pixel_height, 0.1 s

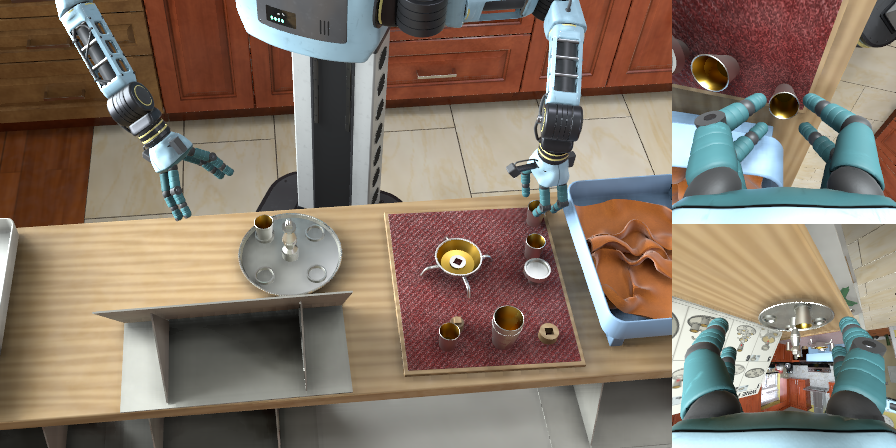R -261 1414 1215, 59 71 -40, 56 0 83, 112, tips 19 -66 131, 19 66 131, -19 66 131, -19 -66 131. L 418 1445 1223, 0 100 0, -28 0 96, 37, tips 19 27 131, 19 -26 131, -19 -27 131, -19 26 131. Base. Camera 1525, 0 78 63, 100 0 0

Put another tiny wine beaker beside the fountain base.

R202191111t500500500i500500500m500500500r500500500 L537203066500500500494t500497500i500506498m500504500r500494498 B500500500
